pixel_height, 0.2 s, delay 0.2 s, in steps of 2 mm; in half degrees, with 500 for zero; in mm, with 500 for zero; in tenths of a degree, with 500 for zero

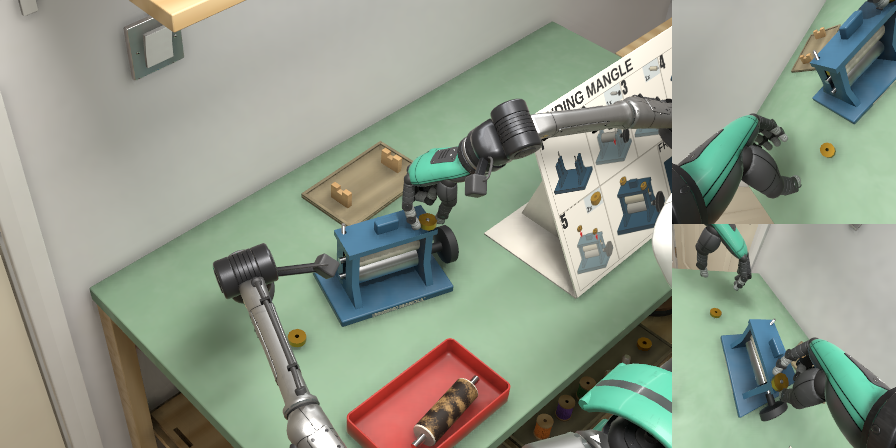R 141 1013 1043, 0 100 0, -91 0 41, 4, tips 2 32 125, 28 59 126, 7 44 69, -10 42 62, -21 40 56. L -103 1065 910, 0 100 0, 14 0 -99, 56, tips 15 -11 124, 21 -82 126, 4 -82 125, -13 -83 121, -28 -85 109. Base. Camera 1967, 0 70 71, 100 -1 0

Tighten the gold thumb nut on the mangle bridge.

R426218477500500500496t515505498i490495497m500500500r500500500l500500500 L258309452500500500499t500500500i500500500m500500500r500500500l500500500 B500500500
